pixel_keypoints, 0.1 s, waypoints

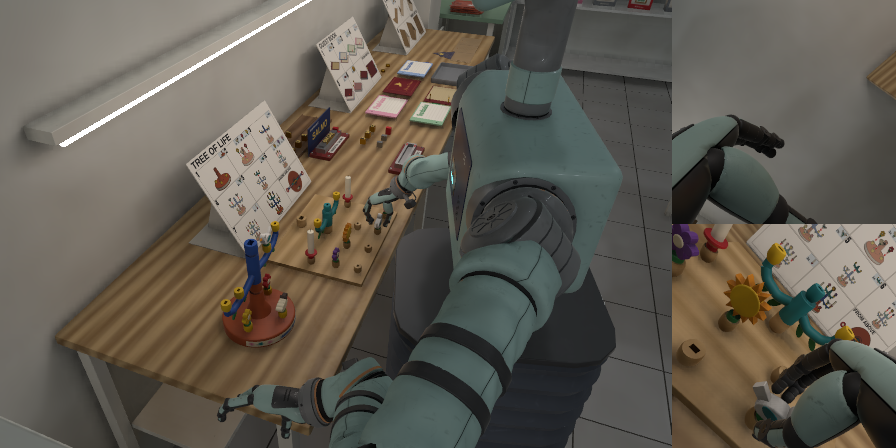R 118 -7 1461, -1 80 60, -93 -22 28, 27, tips 13 19 105, 18 59 106, 4 59 105. L -122 301 797, -42 70 58, 90 40 17, 81, tips 13 10 103, 18 -89 104, 3 -90 105. Base. Camera 925, 0 -80 -60

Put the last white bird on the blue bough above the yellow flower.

R543441501547498501535493499t500507500i500494500m499495500 L448732501 B501500500
